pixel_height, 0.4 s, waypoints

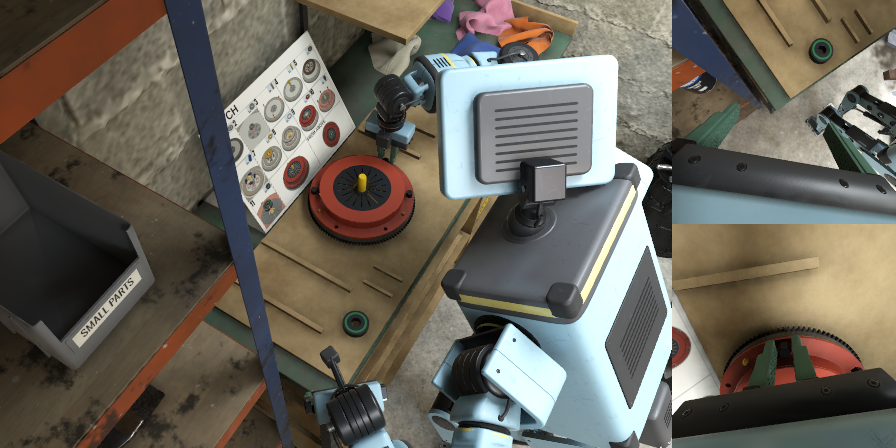R 129 1166 1018, 0 100 0, 89 0 -46, 21. L 11 1083 381, -9 88 47, 98 0 19, 110. Base. Camera 1237, 0 82 57, 100 0 0

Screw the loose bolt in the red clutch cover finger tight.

R385155072500450501500 L341391154
